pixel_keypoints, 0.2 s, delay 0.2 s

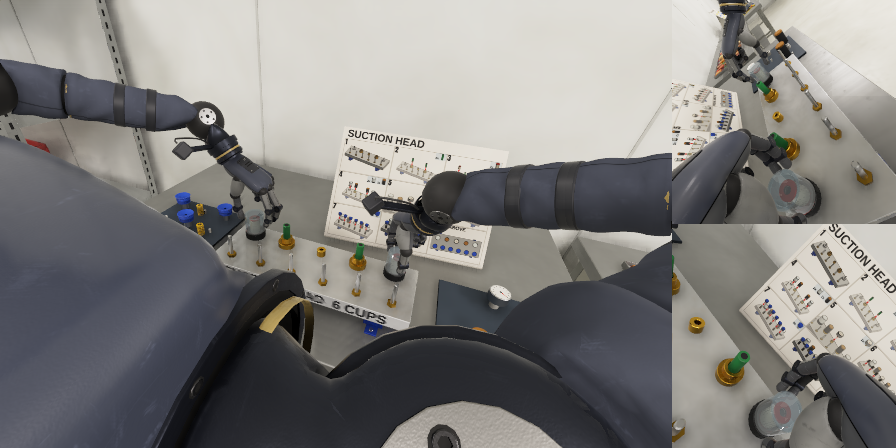R 125 67 611, -8 83 55, -2 -55 83, 50, tips 15 14 124, 24 79 125, 6 79 126, -10 41 66, -21 39 59. L -185 -16 686, -10 83 55, -96 -22 16, 50, tips 15 -14 124, 24 -79 125, 7 -80 125, -10 -40 66, -22 -39 59. Base. Camera 489, 8 -83 -55

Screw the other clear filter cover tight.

R574471504572562510551532497t499499500i500501500m500500500r500500500l500500500 L415415501404488483432487519t499500500i500500500m500501500r500500500l501500499 B500500500
